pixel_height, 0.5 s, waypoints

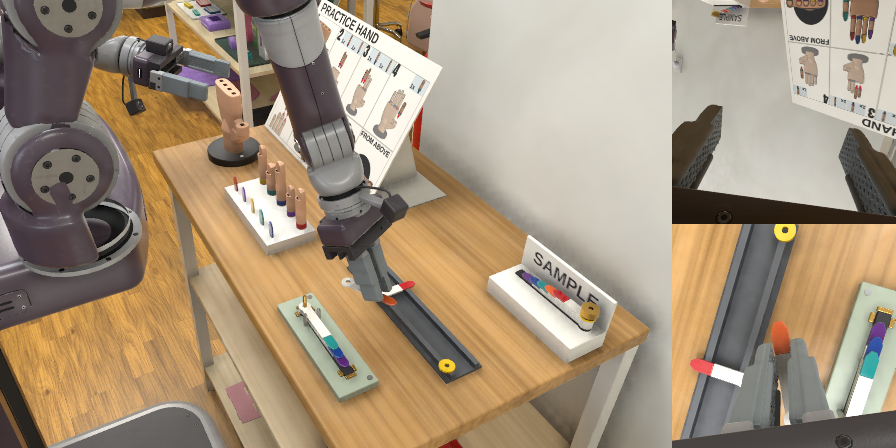R 57 590 655, 32 92 -22, -56 0 -83, 13. L -210 441 1017, 96 18 -21, 21 3 98, 94. Base. Camera 668, 0 59 81, 100 0 0

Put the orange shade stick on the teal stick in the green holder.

R347290071500549500493 L211078227500500500500 B500500500
